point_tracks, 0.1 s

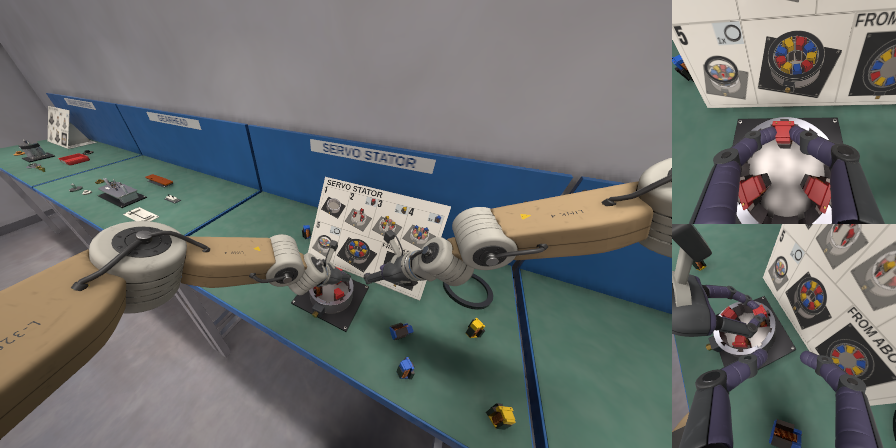R 108 128 599, -34 27 90, 85 -32 42, 37, tips 0 -27 146, 0 27 147. L 1 148 691, 28 18 94, 90 29 -33, 12, tips 0 14 144, 0 -15 146. Base. Head -1 37. Camera 613, 0 -80 -60
0: (403.0, 266.6, 0.491)
1: (366.9, 275.2, 0.587)
2: (383.5, 266.5, 0.611)
3: (0.000, -0.027, 0.146)
4: (0.000, 0.027, 0.147)
10: (322.4, 271.7, 0.578)
11: (340.2, 272.7, 0.686)
12: (330.9, 269.0, 0.696)
13: (0.000, 0.014, 0.144)
14: (0.000, -0.015, 0.146)
base: (0.000, 0.000, 0.000)
head: (-0.023, 0.640)

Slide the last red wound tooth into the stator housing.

0: (403.0, 266.6, 0.491)
1: (366.8, 275.3, 0.586)
2: (383.6, 266.5, 0.611)
10: (322.5, 273.1, 0.582)
11: (338.5, 273.2, 0.691)
12: (332.5, 270.8, 0.698)
13: (0.000, -0.015, 0.128)
14: (0.000, 0.030, 0.114)
